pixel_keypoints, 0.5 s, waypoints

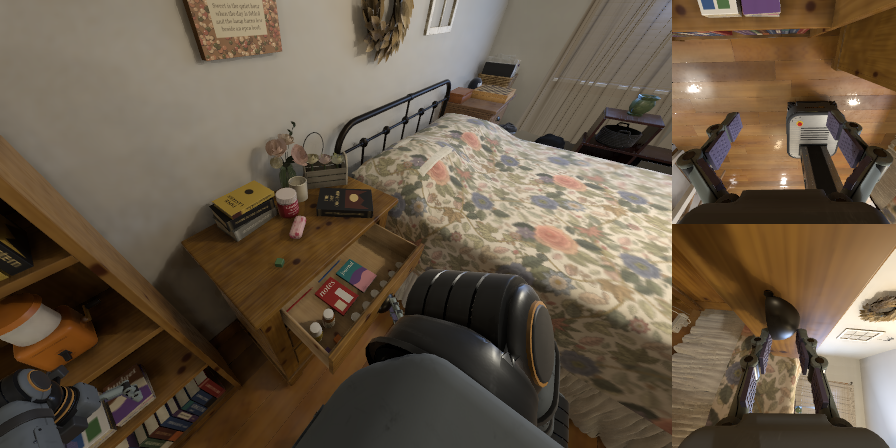R 208 302 836, -15 -55 82, -3 -83 -56, 33. L -504 439 508, 0 73 68, 66 -51 55, 106. Head -49 43. Camera 855, 0 -73 -68

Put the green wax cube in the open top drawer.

R574677477559639490561619473 L231778499306753499238837499
